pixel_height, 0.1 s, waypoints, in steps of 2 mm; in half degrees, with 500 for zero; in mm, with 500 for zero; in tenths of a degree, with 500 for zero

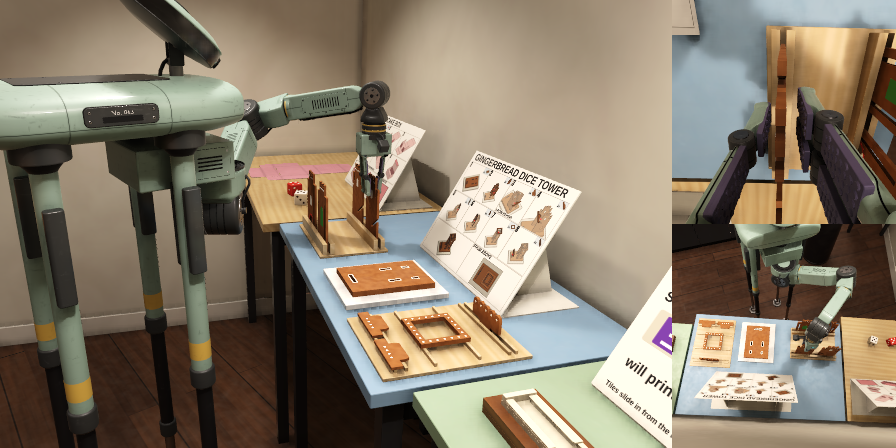R 101 391 1448, 0 100 0, -96 0 -28, 22. Base. Camera 1418, 0 32 95, 100 -1 0

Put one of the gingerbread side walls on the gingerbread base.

R371187512500500500478 B500500500
